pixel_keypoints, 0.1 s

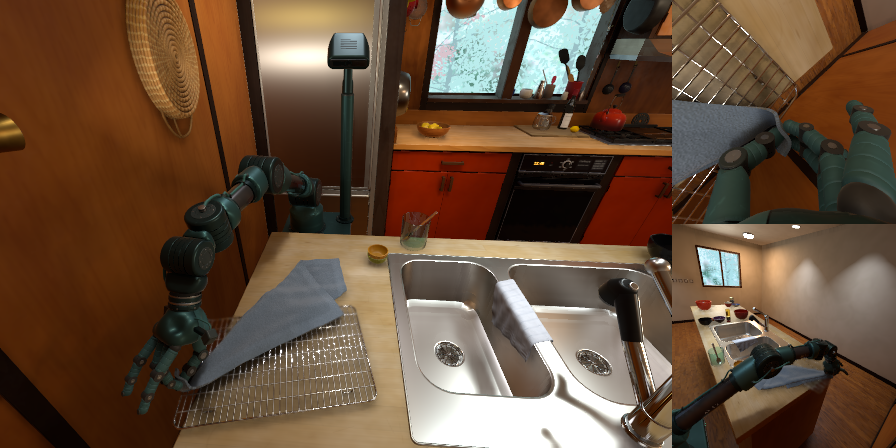R -314 308 599, -10 99 4, -58 -2 -81, 0, tips 0 -9 143, 35 78 145, 12 6 145, -12 9 146, -35 77 145. Camera 1552, 0 -85 -52

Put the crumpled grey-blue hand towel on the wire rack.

R349644506t500508496i500500500m500494497r500492497l500500500
